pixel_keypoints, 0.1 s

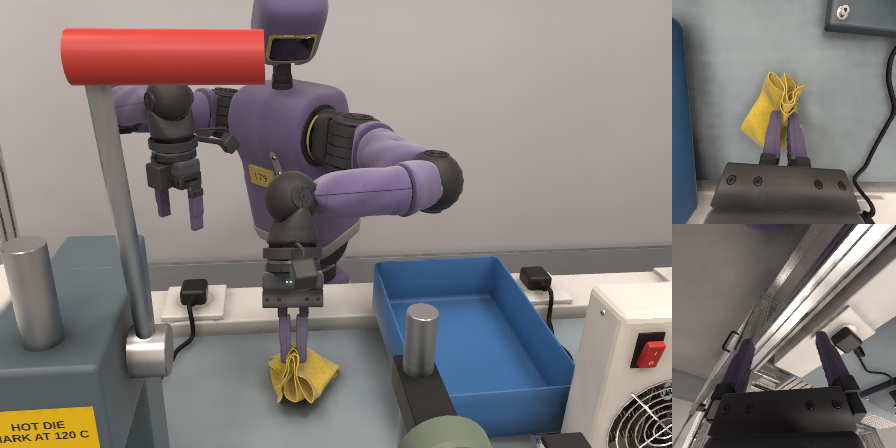R -238 -14 915, -2 92 40, 78 26 -57, 68. L -49 148 694, 1 100 -3, -100 1 -6, 7. Camera 468, 2 -92 -40

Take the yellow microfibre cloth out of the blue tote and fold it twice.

R337371500327474500363496500 L456564483442719489469718490
